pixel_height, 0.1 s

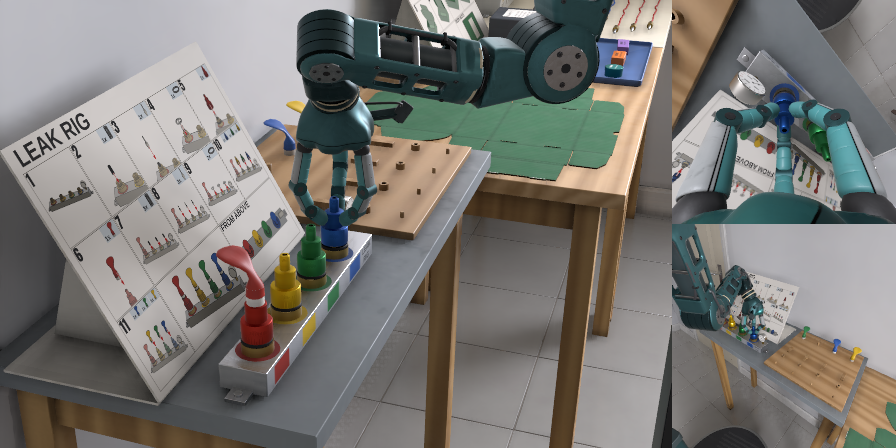R -3 527 1140, 0 100 0, -13 0 -99, 16, tips 0 -15 151, 14 8 152, -16 9 152. Base. Camera 605, 0 43 90, 100 0 0

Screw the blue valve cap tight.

R334209078500500499485t500510495i487493493m514492492 B500500500
